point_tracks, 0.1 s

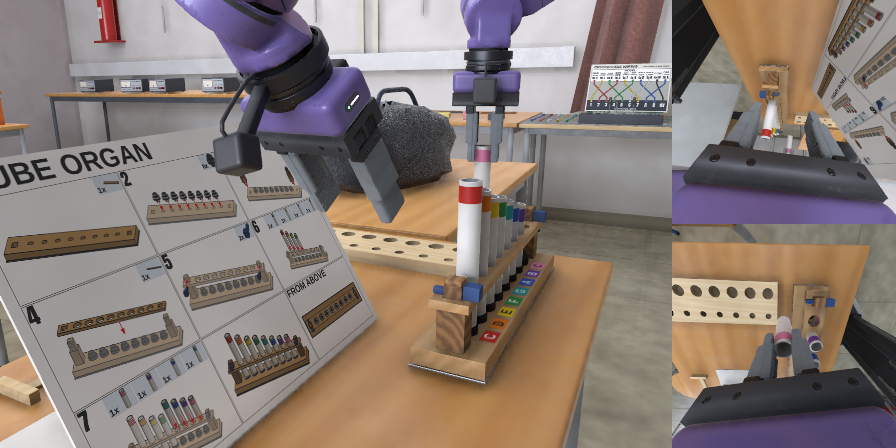R 227 -109 885, 2 96 27, 95 7 -30, 23. L 17 -24 510, 39 66 64, -77 -15 63, 62. Base. Camera 330, -2 -96 -27
0: (486.3, 72.0, 0.853)
1: (467.9, 152.0, 0.891)
2: (496.8, 152.8, 0.878)
10: (295.8, 86.6, 0.434)
11: (320.2, 191.1, 0.536)
12: (392.5, 202.1, 0.485)
base: (0.000, 0.000, 0.000)

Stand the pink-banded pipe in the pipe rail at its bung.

0: (518.1, 75.3, 0.827)
1: (506.4, 157.8, 0.862)
2: (520.4, 158.1, 0.856)
10: (295.7, 86.4, 0.434)
11: (320.0, 191.0, 0.536)
12: (392.3, 202.0, 0.485)
